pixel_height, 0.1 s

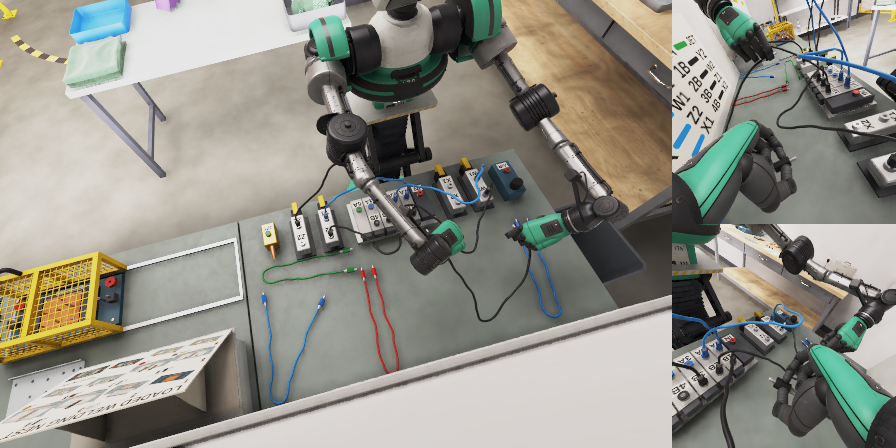R 178 784 346, -16 95 25, 84 0 54, 2, tips 18 34 106, 18 58 108, 7 45 63, -10 43 56, -22 41 51. L 426 858 389, -13 94 32, 93 0 38, 3, tips 19 -33 107, 18 -57 108, 6 -45 63, -10 -43 56, -22 -42 51. Base. Camera 992, -8 89 45, 100 9 0

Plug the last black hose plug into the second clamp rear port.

R432235223501502501498t502515493i504484489m500499501r500500500l500500500 L526224168500500500497t501483490i504517489m500500500r500500500l500500500 B500500500
